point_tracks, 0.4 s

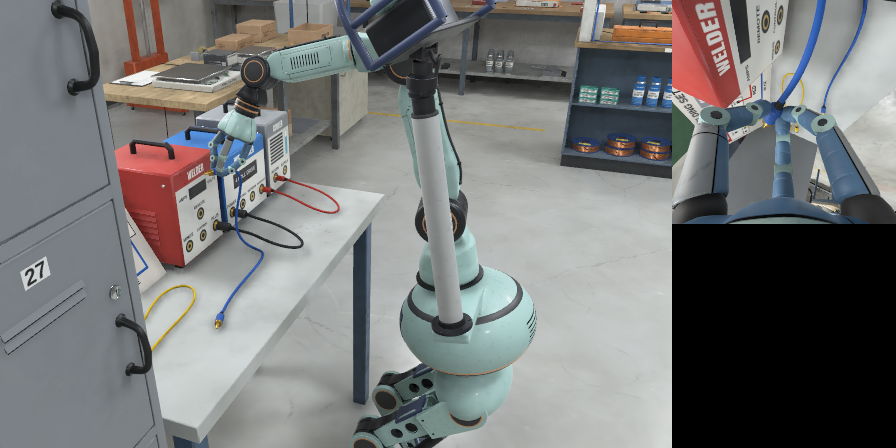R -278 -130 1523, -40 88 23, 73 47 -50, 7, tips 0 -25 145, 5 2 146, -5 1 146. Base. Camera 1696, -1 -89 -45
0: (238.8, 123.9, 1.495)
1: (217.1, 167.1, 1.530)
2: (224.2, 171.8, 1.516)
3: (0.000, -0.025, 0.145)
4: (0.005, 0.002, 0.146)
5: (-0.005, 0.001, 0.146)
base: (0.000, 0.000, 0.000)

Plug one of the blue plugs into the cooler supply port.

0: (259.6, 106.1, 1.567)
1: (236.0, 142.2, 1.628)
2: (244.9, 152.7, 1.592)
3: (0.000, 0.004, 0.128)
4: (-0.032, -0.019, 0.107)
5: (0.032, -0.018, 0.107)
